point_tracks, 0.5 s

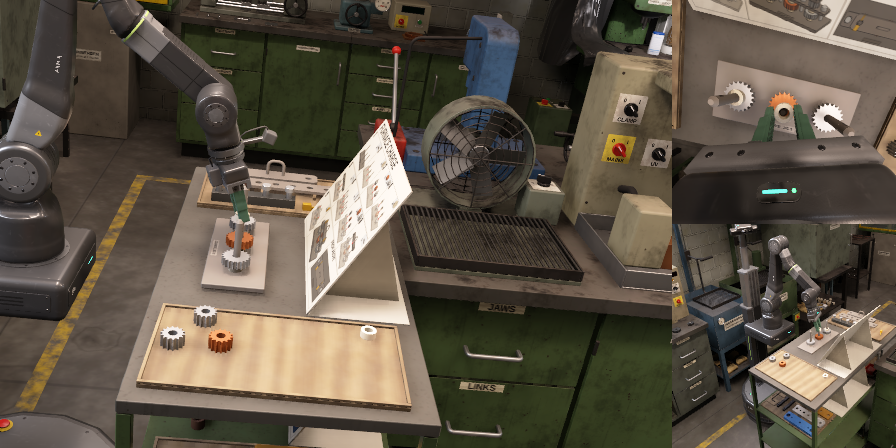R -189 -23 1544, 14 86 50, 35 43 -84, 27. Base. Camera 737, 13 -90 -41
0: (227.6, 157.6, 1.485)
1: (237.6, 206.8, 1.564)
2: (243.3, 216.5, 1.525)
base: (0.000, 0.000, 0.000)

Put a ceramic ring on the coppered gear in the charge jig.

0: (225.8, 171.1, 1.497)
1: (236.4, 220.0, 1.572)
2: (241.0, 228.2, 1.540)
